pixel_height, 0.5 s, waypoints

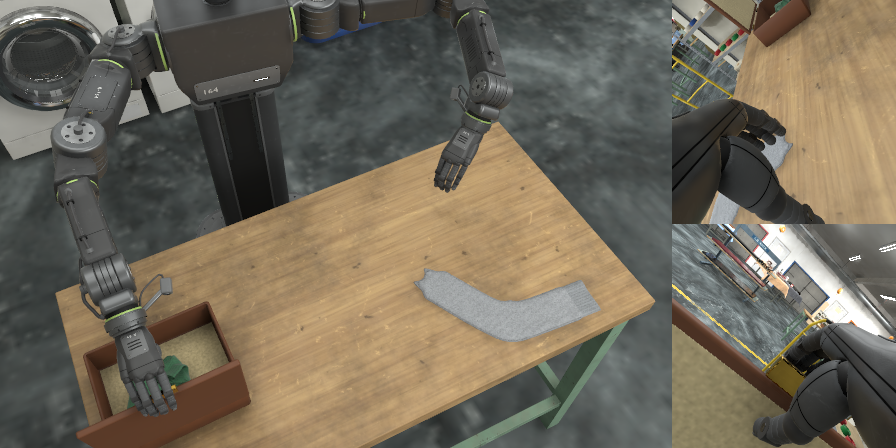R -302 1008 407, 18 91 -38, 40 -42 -82, 47, tips 13 10 105, 18 69 105, 4 69 105, -11 70 102, -23 71 92. L 220 1140 969, 0 100 0, 64 0 77, 79, tips 13 7 104, 18 -85 105, 3 -85 105, -11 -86 102, -23 -84 88. Base. Camera 1309, -2 81 59, 100 3 0

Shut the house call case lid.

R167396278500500500498t500501500i500499500m500498500r500499500l500498499 L450170169500500500499t500499500i500500500m500501500r500501500l500499500 B500500500
